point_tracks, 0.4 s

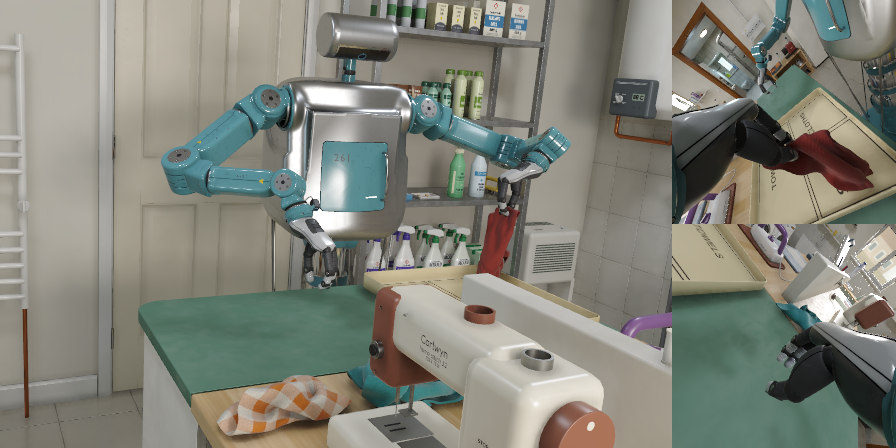R -40 124 1571, -7 97 21, 67 21 -71, 36, tips 15 21 124, 21 72 126, 4 72 126. L 444 -36 1864, -18 97 15, 84 8 54, 1, tips 14 -35 126, 21 -51 126, 3 -52 126. Base. Camera 1417, 7 -97 -21
0: (320.7, 226.1, 1.546)
1: (308.9, 275.6, 1.591)
2: (325.2, 282.2, 1.552)
3: (0.015, 0.021, 0.124)
4: (0.021, 0.072, 0.126)
5: (0.004, 0.072, 0.126)
10: (514.3, 164.3, 1.847)
11: (507.0, 209.7, 1.870)
12: (501.2, 208.9, 1.859)
13: (0.014, -0.035, 0.126)
14: (0.021, -0.051, 0.126)
15: (0.003, -0.052, 0.126)
base: (0.000, 0.000, 0.000)

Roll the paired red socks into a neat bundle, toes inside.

3: (0.015, 0.021, 0.125)
5: (0.004, 0.072, 0.125)
10: (514.3, 164.3, 1.847)
11: (506.8, 209.6, 1.870)
12: (501.4, 208.9, 1.859)
13: (0.020, -0.074, 0.107)
14: (0.019, -0.027, 0.114)
15: (0.005, -0.040, 0.119)
